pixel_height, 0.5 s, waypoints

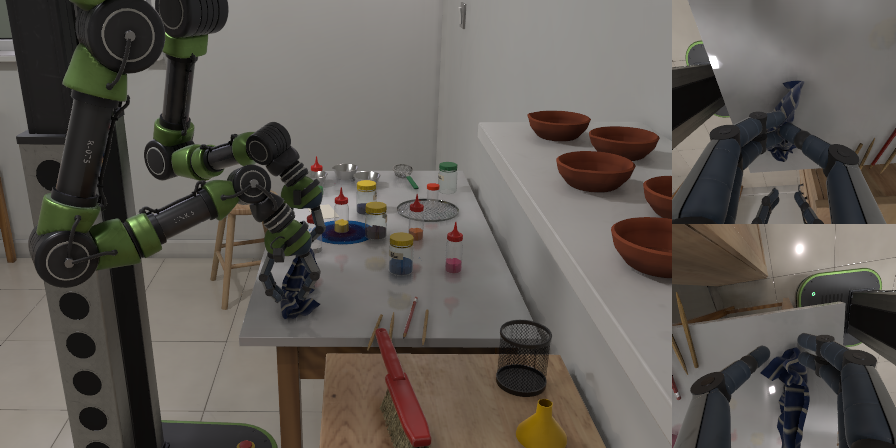R -98 643 1245, 0 100 0, -100 0 8, 30, tips 0 -24 145, 12 23 146, -12 23 146. L -80 619 1431, 0 100 -8, 98 -1 -21, 0, tips 0 4 141, 12 -7 145, -12 -7 145. Base. Camera 728, 0 37 93, 100 1 0

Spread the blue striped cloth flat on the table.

R289292085500500500501t500500500i500500500m500500500 L295226140494483501500t500487494i500513494m500513494 B500500500
